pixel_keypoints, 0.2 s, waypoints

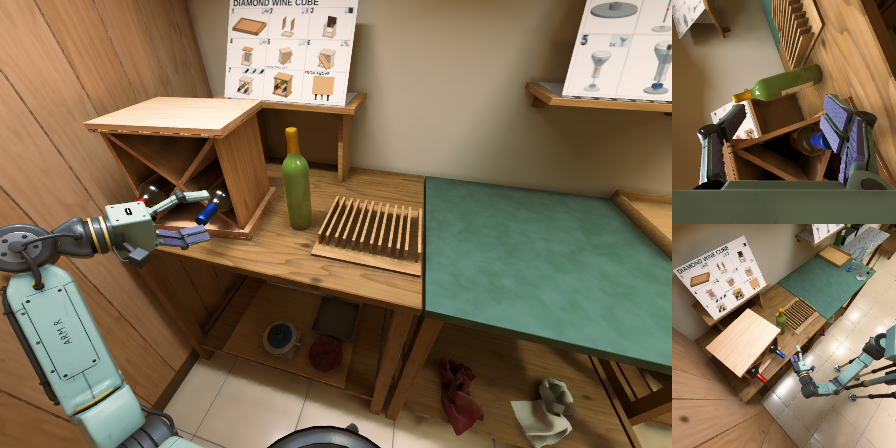R -281 -17 537, 70 -23 68, -34 73 60, 94. Base. Camera 509, 0 -78 -63

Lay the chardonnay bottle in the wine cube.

R314497492386451519374508508
